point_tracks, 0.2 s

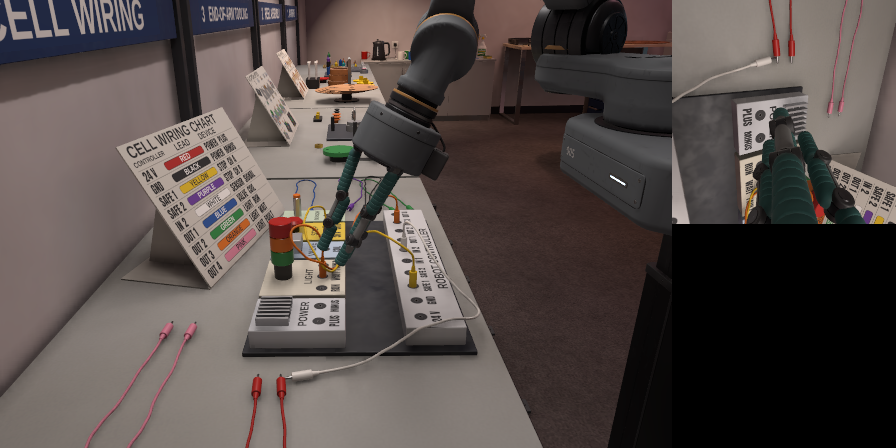R 5 33 724, -43 86 28, -62 -7 -78, 28. Base. Camera 475, -2 -93 -37
0: (378.1, 170.2, 0.691)
1: (348.7, 247.8, 0.743)
2: (327.3, 246.7, 0.706)
base: (0.000, 0.000, 0.000)

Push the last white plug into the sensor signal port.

0: (383.8, 197.3, 0.680)
1: (347.1, 270.7, 0.734)
2: (329.4, 273.1, 0.692)
